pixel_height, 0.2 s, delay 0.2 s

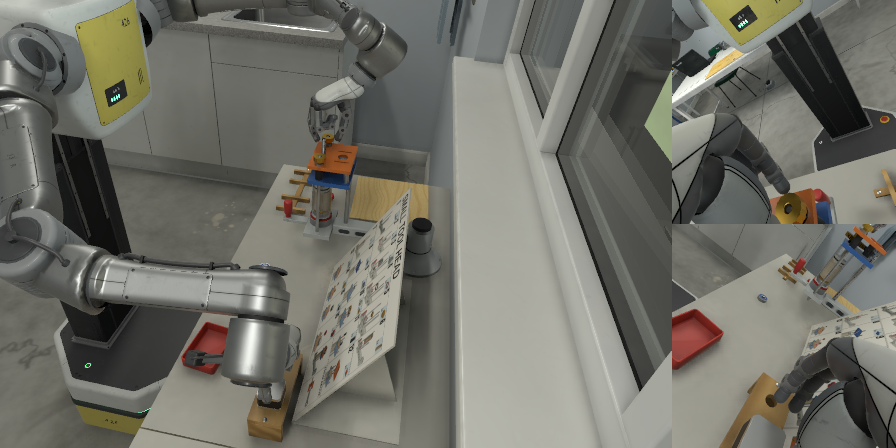R -70 694 478, -1 100 0, 18 1 98, 58, tips 13 14 134, 26 87 136, 7 88 136, -11 43 71. L 9 523 1011, 0 100 -1, 99 0 17, 19, tips 15 -26 134, 16 -75 136, 7 -47 80, -11 -44 71. Base. Camera 816, 3 61 79, 100 -5 0

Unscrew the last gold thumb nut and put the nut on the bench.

R270374122t500500500i500500500m500500500r500501499 L327134293502501500494t501496501i500506500m500500500r500500499 B500500500
